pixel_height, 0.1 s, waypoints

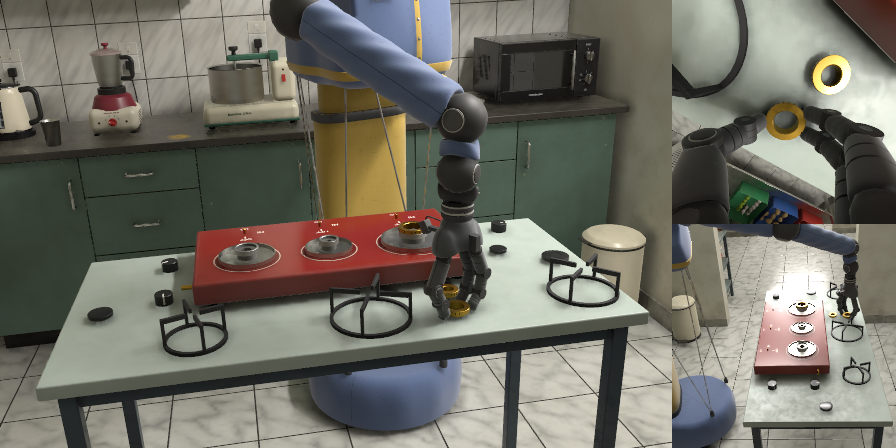R 203 609 1186, 0 100 0, 76 0 65, 45, tips 0 -34 176, 15 34 178, -15 33 178. Base. Camera 632, -2 34 94, 100 5 0

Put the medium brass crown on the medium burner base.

R455297033500500500486t500511497i500490497m500491498 B500500500
